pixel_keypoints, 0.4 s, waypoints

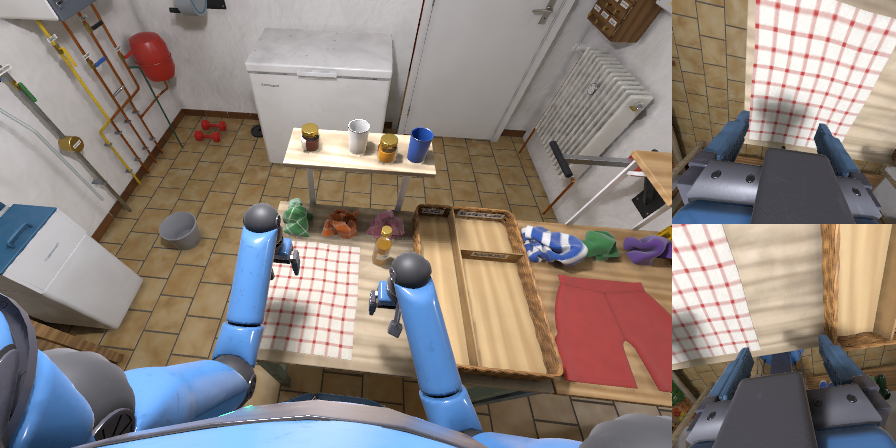R 144 222 749, 0 58 81, 100 8 -6, 94. L -161 122 819, 0 58 81, 99 8 -6, 94. Base. Head 6 54. Camera 918, 0 -58 -81

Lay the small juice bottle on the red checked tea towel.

R564601499534625499578632499 L457542532489565528454548559 B500499500
